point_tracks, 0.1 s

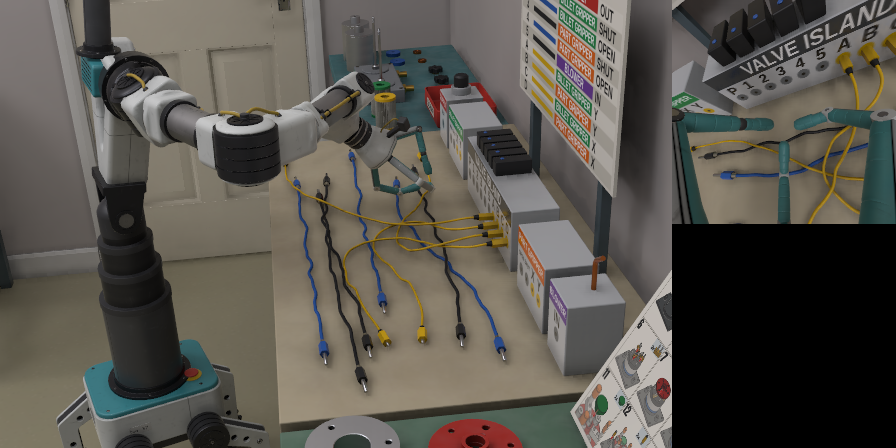R 202 -75 1929, 74 47 48, -37 88 -29, 30, tips 0 -21 167, 18 11 167, -18 11 167. Base. Camera 877, -6 -89 -45
0: (391.4, 157.4, 1.871)
1: (436.8, 176.1, 1.936)
2: (428.6, 197.2, 1.922)
3: (0.000, -0.021, 0.167)
4: (0.018, 0.011, 0.167)
5: (-0.018, 0.011, 0.167)
base: (0.000, 0.000, 0.000)

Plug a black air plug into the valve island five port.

0: (382.3, 153.7, 1.888)
1: (420.4, 172.0, 1.970)
2: (413.9, 192.7, 1.954)
4: (0.018, 0.011, 0.168)
